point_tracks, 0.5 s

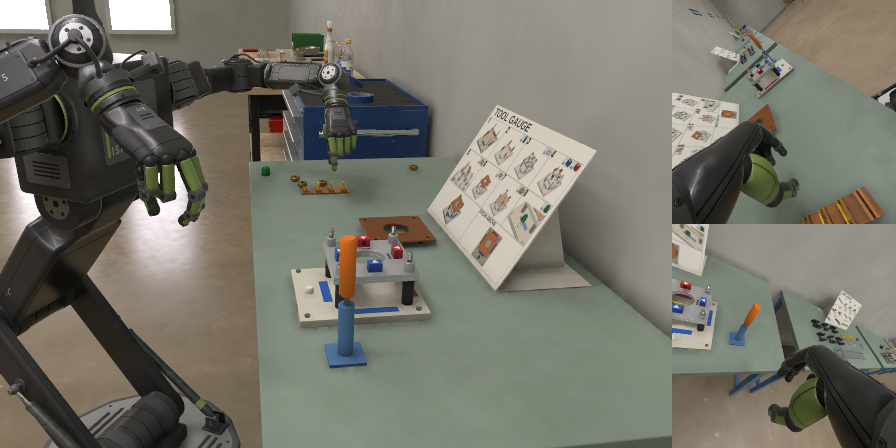R -213 -19 760, -2 93 37, 90 18 -40, 41, tips 15 19 124, 24 75 125, 6 75 126, -10 40 66, -21 39 60. L -8 -156 1491, -2 93 37, -15 -37 92, 22, tips 15 -21 124, 15 -73 125, 7 -43 74, -10 -40 66, -22 -39 59. Base. Camera 517, 2 -93 -37
0: (161.5, 116.1, 0.715)
1: (151.8, 204.7, 0.772)
2: (188.7, 212.6, 0.747)
3: (0.015, 0.019, 0.124)
4: (0.024, 0.075, 0.125)
5: (0.006, 0.075, 0.126)
6: (-0.010, 0.040, 0.066)
7: (-0.021, 0.039, 0.060)
10: (332.7, 114.3, 1.447)
11: (330.7, 159.3, 1.510)
12: (333.2, 163.8, 1.472)
13: (0.015, -0.021, 0.124)
14: (0.015, -0.073, 0.125)
15: (0.007, -0.043, 0.074)
16: (-0.010, -0.040, 0.066)
17: (-0.022, -0.039, 0.059)
base: (0.000, 0.000, 0.000)

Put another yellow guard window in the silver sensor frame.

0: (161.4, 115.9, 0.715)
1: (151.6, 204.3, 0.772)
2: (188.7, 212.3, 0.748)
10: (331.2, 118.1, 1.524)
11: (329.4, 160.6, 1.588)
12: (331.6, 165.0, 1.549)
13: (0.015, -0.020, 0.124)
14: (0.015, -0.073, 0.126)
15: (0.007, -0.044, 0.074)
16: (-0.010, -0.040, 0.065)
17: (-0.021, -0.039, 0.059)
